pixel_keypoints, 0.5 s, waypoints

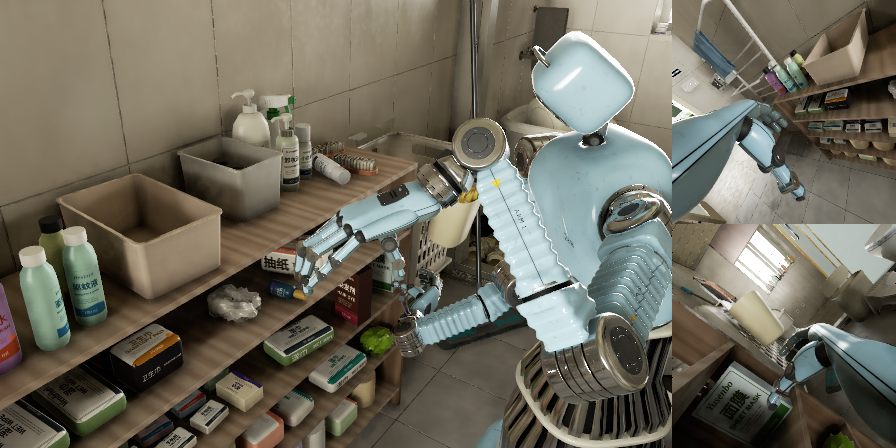R 205 155 1641, -56 -37 74, 83 -25 50, 81, tips 16 40 128, 25 138 128, 6 138 128, -11 139 122, -27 142 107. L 24 71 832, -1 89 45, 99 -6 14, 108, tips 16 -23 126, 25 -155 127, 6 -155 127, -11 -156 122, -28 -156 103. Camera 953, 1 -89 -45

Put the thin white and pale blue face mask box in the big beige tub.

R582602526536583521570564528t501489500i500511500m500511499r500511500l500509501 L518459500
